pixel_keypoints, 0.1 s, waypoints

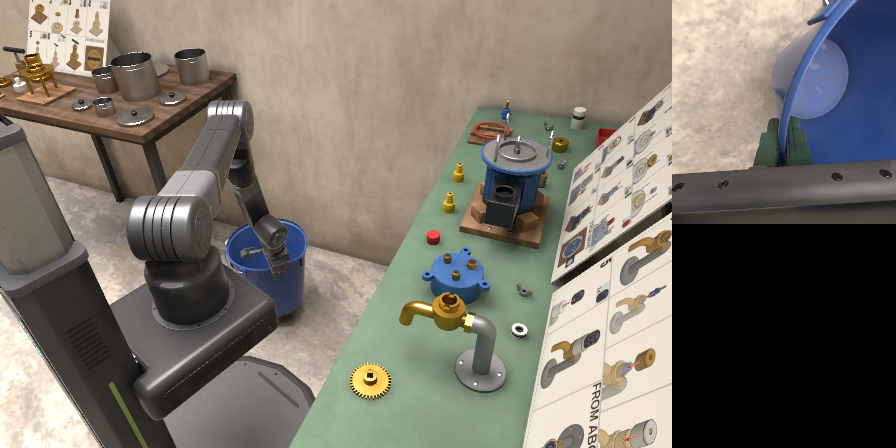R -196 163 1689, -3 63 77, -37 -73 58, 8. Base. Camera 1459, -6 -79 -61

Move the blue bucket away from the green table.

R437541500441575502439569499 B590524500
